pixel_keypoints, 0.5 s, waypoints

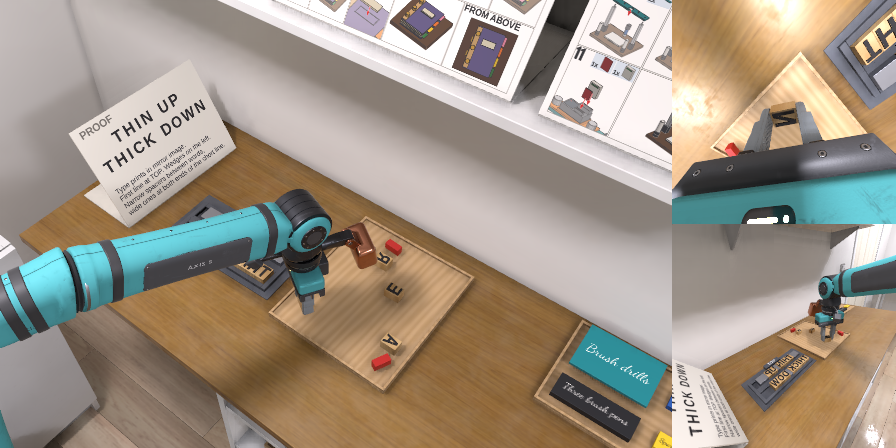R -61 144 1289, -1 67 74, -35 -70 62, 33. Base. Camera 1137, 1 -67 -75

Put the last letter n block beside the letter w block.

R401482560402556558410530555 B500500500
